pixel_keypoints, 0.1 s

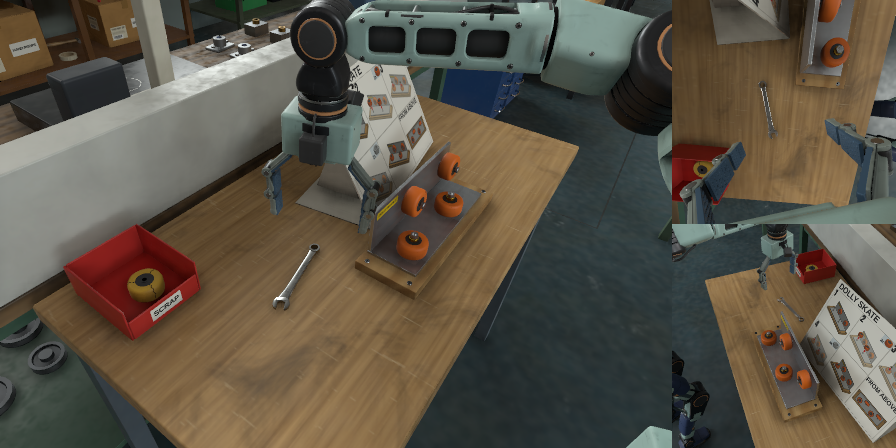R -26 -11 694, -5 75 66, 96 21 -17, 128. Camera 615, 5 -76 -65

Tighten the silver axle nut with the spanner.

R495378447441471450544497454
